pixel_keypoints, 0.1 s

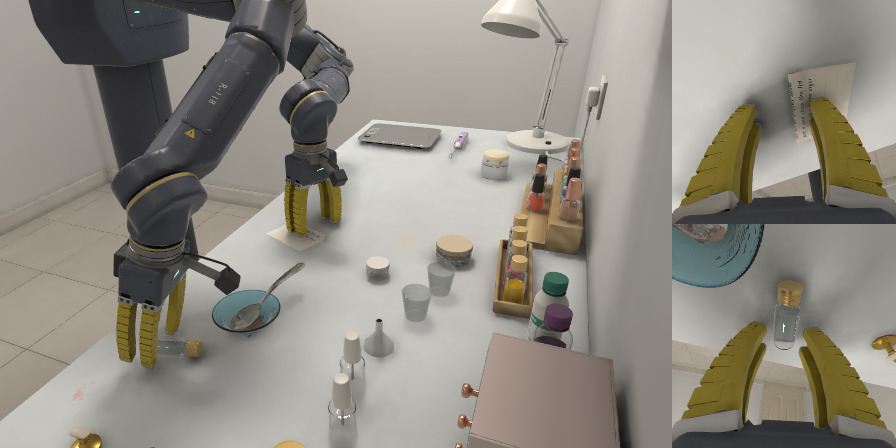R -257 163 690, -23 84 49, -14 47 -87, 45. L -44 1 1015, 3 88 47, -76 32 -57, 67. Camera 481, -3 -88 -47

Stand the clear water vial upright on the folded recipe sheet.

R339578498330652495309696500 L475418501462509503493491499
